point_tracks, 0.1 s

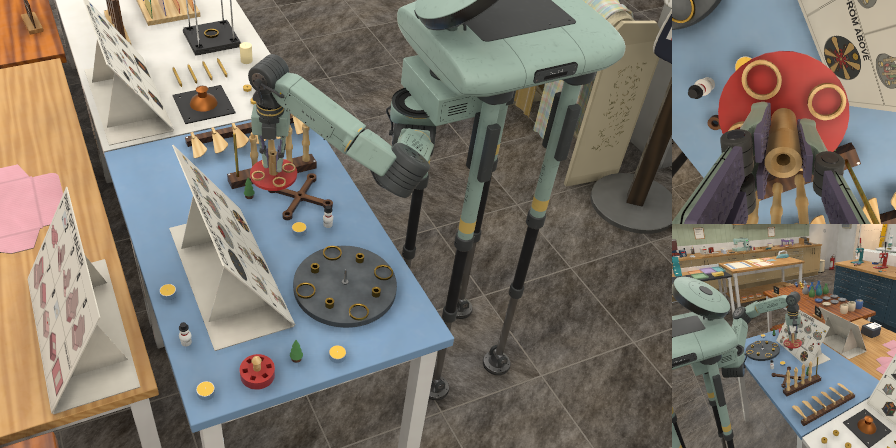R -153 -154 1892, -2 72 70, -100 -5 3, 20. Base. Camera 1430, 2 -72 -70
0: (270.0, 119.4, 1.808)
1: (280.1, 159.9, 1.891)
2: (263.7, 159.1, 1.892)
base: (0.000, 0.000, 0.000)

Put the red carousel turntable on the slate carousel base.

0: (282.0, 129.2, 1.792)
1: (287.6, 169.5, 1.876)
2: (279.2, 169.0, 1.876)
